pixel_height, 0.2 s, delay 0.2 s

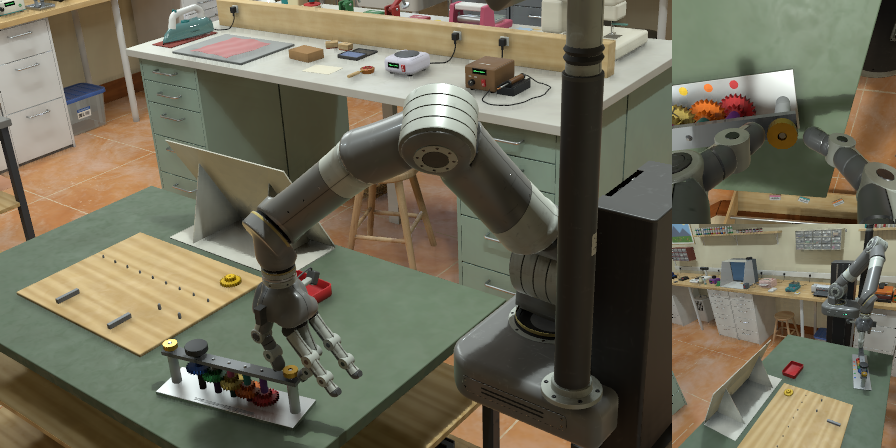R -159 930 1365, 0 100 0, 79 0 -61, 34, tips 0 -30 175, 30 124 157, 0 28 178, -30 125 157. Base. Camera 1042, -4 43 90, 100 8 0

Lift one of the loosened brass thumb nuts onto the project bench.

R289364112500500500495t500503501i500500500m500496500r500500501 B500500500
